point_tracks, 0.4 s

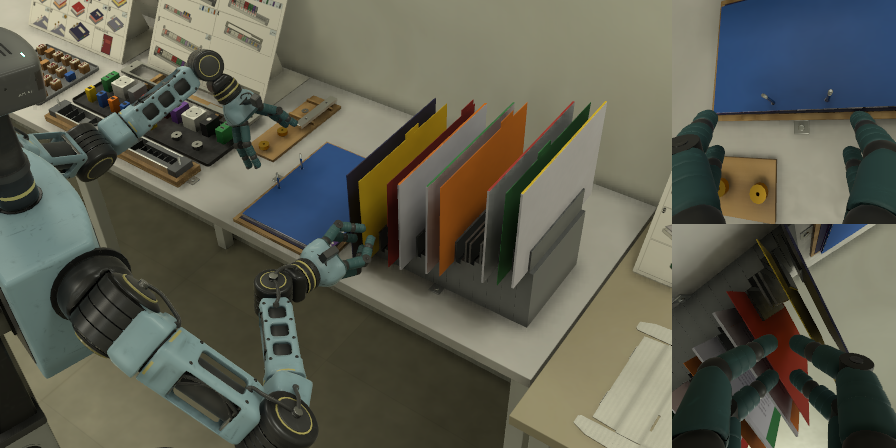R 44 30 1573, 68 -41 60, -62 -77 18, 9, tips 19 -13 131, 19 12 131, -19 13 131, -19 -13 131. L -145 -180 1876, 58 69 43, -58 72 -38, 112, tips 19 66 131, 19 -66 131, -19 -66 131, -19 66 131. Base. Camera 1211, -7 -74 -67
0: (313.6, 267.9, 1.501)
1: (363.9, 245.1, 1.570)
2: (354.1, 233.0, 1.575)
3: (0.019, -0.013, 0.131)
4: (0.019, 0.012, 0.131)
5: (-0.019, 0.013, 0.131)
6: (-0.019, -0.013, 0.131)
10: (234.8, 100.3, 1.825)
11: (250.7, 162.0, 1.851)
12: (287.2, 121.1, 1.901)
13: (0.019, 0.066, 0.131)
14: (0.019, -0.066, 0.131)
15: (-0.019, -0.066, 0.131)
16: (-0.019, 0.066, 0.131)
base: (0.000, 0.000, 0.000)

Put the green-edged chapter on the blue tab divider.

0: (369.1, 283.6, 1.426)
1: (417.3, 247.0, 1.486)
2: (403.7, 239.9, 1.499)
4: (0.019, 0.013, 0.131)
10: (234.8, 100.3, 1.824)
11: (250.8, 162.1, 1.851)
12: (287.2, 121.1, 1.900)
